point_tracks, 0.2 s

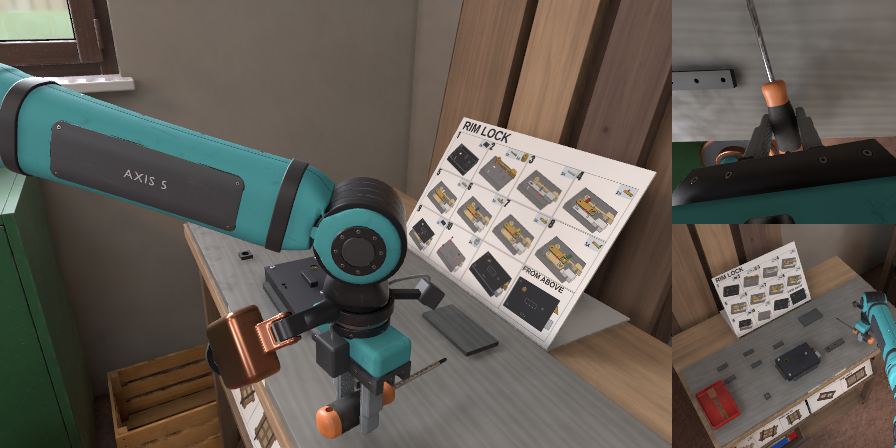R 24 209 549, 0 91 41, 60 33 -73, 33. Camera 478, 0 -91 -41
0: (358.1, 319.9, 0.499)
1: (341.6, 394.1, 0.568)
2: (371.0, 422.5, 0.529)

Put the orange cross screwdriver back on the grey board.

0: (372.1, 316.9, 0.501)
1: (362.0, 400.3, 0.556)
2: (375.7, 409.3, 0.544)
